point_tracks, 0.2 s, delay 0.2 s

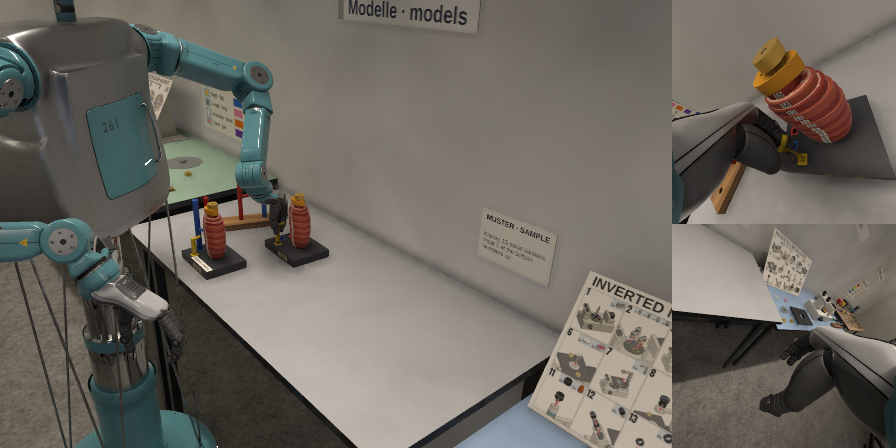R -303 206 943, 1 91 41, 97 9 -23, 65, tips 15 7 125, 21 87 126, 4 87 125. L -166 14 1630, 0 91 41, -35 38 -85, 4, tips 15 -37 124, 21 -56 125, 3 -55 125. Base. Camera 750, 0 -91 -41
0: (140.5, 284.8, 0.894)
1: (128.2, 344.4, 0.953)
2: (174.6, 351.7, 0.933)
3: (0.015, 0.007, 0.125)
4: (0.021, 0.087, 0.126)
5: (0.004, 0.087, 0.125)
10: (275.2, 188.4, 1.581)
11: (275.1, 229.5, 1.620)
12: (278.8, 226.2, 1.640)
13: (0.015, -0.037, 0.124)
14: (0.021, -0.056, 0.125)
15: (0.003, -0.055, 0.125)
base: (0.000, 0.000, 0.000)

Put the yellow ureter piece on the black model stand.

10: (275.4, 189.3, 1.582)
11: (275.6, 230.1, 1.622)
12: (278.6, 227.4, 1.639)
13: (0.016, -0.051, 0.119)
14: (0.020, -0.048, 0.122)
15: (0.004, -0.051, 0.123)
